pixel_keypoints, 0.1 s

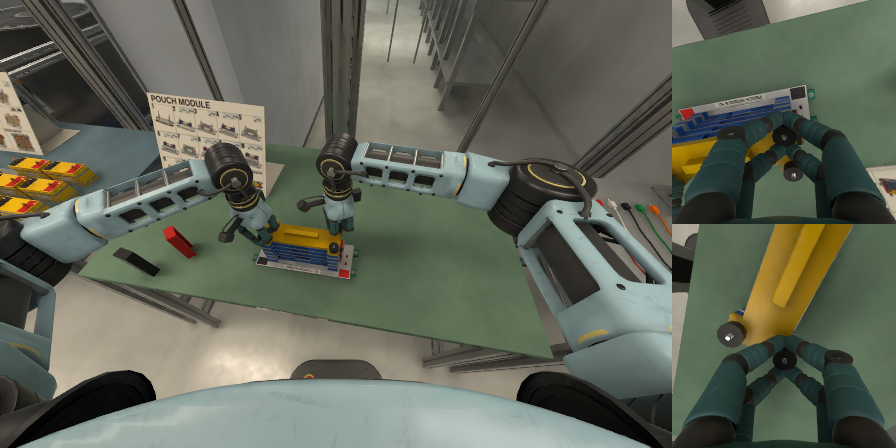R 5 7 587, 0 58 82, -30 -78 55, 0, tips 19 -5 131, 19 7 131, -19 7 131, -19 -4 131. L -186 31 570, 0 58 82, -93 -29 21, 0, tips 19 5 130, 19 -7 131, -19 -2 130, -19 6 131. Base. Head 0 54. Camera 622, 0 -58 -82

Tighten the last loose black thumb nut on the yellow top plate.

R501456502500507501503498501t500509496i500489495m500487494r500514494 L411471499425513504428521493t500490495i500517491m500512493r500485492 B500500500
